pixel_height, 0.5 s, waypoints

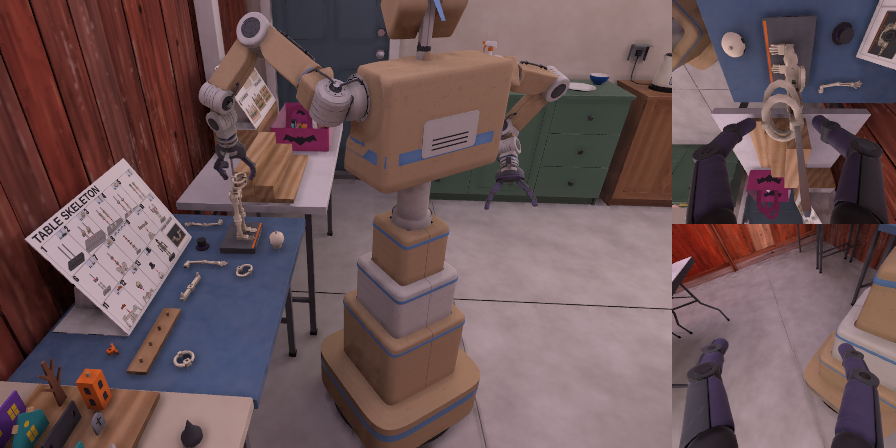R 575 718 1282, -16 51 -85, -91 26 33, 126, tips 0 -74 146, 0 74 147. L -325 626 1315, 2 94 34, -100 1 3, 66, tips 0 41 146, 0 -41 147. Base. Camera 881, 0 53 85, 100 1 0

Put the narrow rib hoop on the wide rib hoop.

R509203163500500500500i500500500 L234180256499500500499t500500500i500500500 B500500500
